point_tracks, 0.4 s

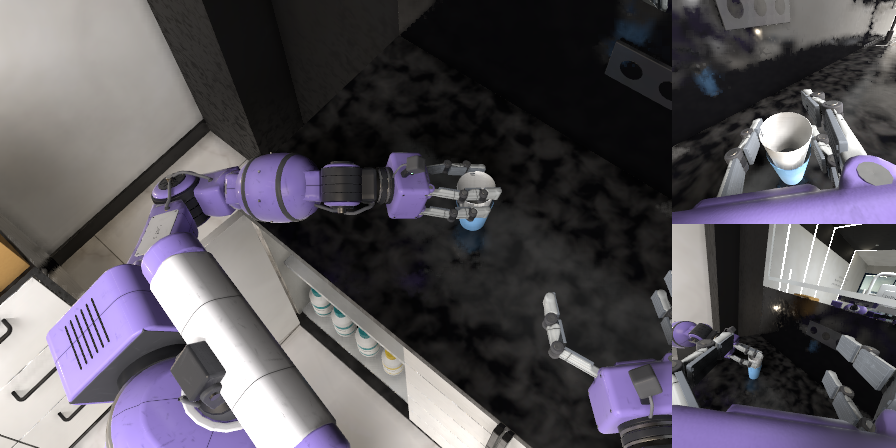R 332 80 847, -7 -85 52, 99 -11 -4, 128. L 251 -67 1216, 98 -1 22, 13 82 -56, 61. Camera 2070, -11 -45 -88
0: (634.5, 383.4, 0.784)
1: (544.6, 295.0, 0.850)
2: (666.2, 282.0, 0.844)
10: (412.6, 184.7, 1.191)
11: (483.0, 203.5, 1.194)
12: (471.9, 167.5, 1.239)

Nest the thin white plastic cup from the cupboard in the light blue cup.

0: (634.5, 383.4, 0.784)
1: (544.6, 295.0, 0.850)
2: (666.2, 282.1, 0.844)
10: (412.6, 185.4, 1.192)
11: (483.6, 206.3, 1.193)
12: (471.2, 166.2, 1.244)
